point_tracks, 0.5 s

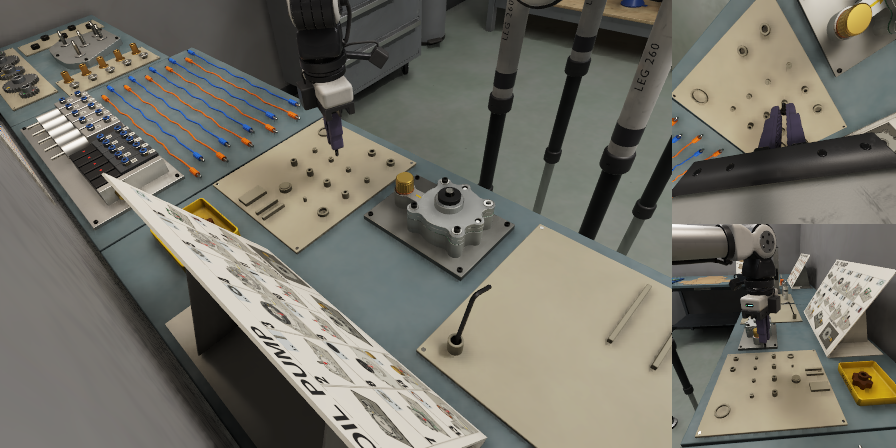R -2 -146 749, 12 69 71, 33 65 -69, 8. Base. Camera 527, -13 -69 -71
0: (324.3, 72.7, 0.663)
1: (331.3, 134.0, 0.758)
2: (336.8, 142.5, 0.739)
base: (0.000, 0.000, 0.000)

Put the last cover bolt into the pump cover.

0: (359.5, 73.2, 0.632)
1: (360.7, 138.5, 0.725)
2: (371.1, 144.5, 0.709)
